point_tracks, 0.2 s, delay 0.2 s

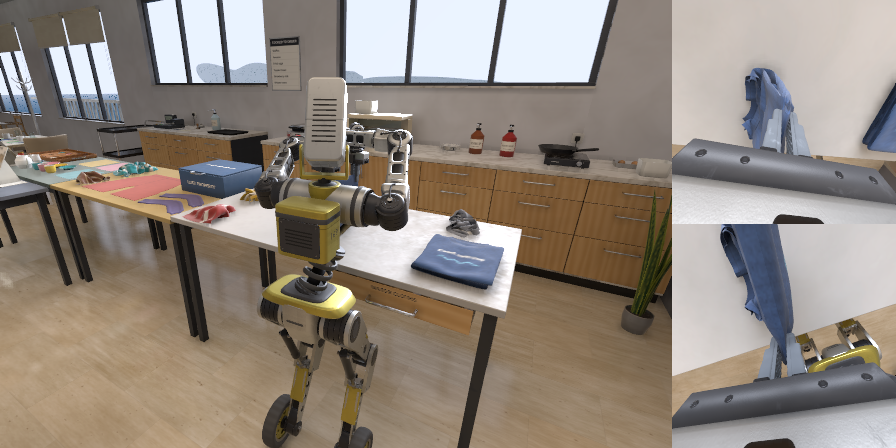R -40 -144 1372, 0 93 37, 80 23 -56, 9. L 84 -203 1522, -1 93 37, 79 23 -56, 8. Base. Camera 1448, 1 -93 -37
0: (324.7, 157.6, 1.327)
1: (322.3, 186.7, 1.380)
2: (327.8, 187.9, 1.363)
10: (354.7, 150.5, 1.478)
11: (356.5, 178.1, 1.514)
12: (351.3, 177.1, 1.530)
base: (0.000, 0.000, 0.000)

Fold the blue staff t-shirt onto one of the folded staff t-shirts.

0: (326.6, 140.5, 1.310)
1: (324.2, 170.7, 1.362)
2: (329.4, 171.7, 1.347)
10: (357.4, 135.0, 1.462)
11: (359.0, 163.2, 1.498)
12: (353.9, 162.4, 1.514)
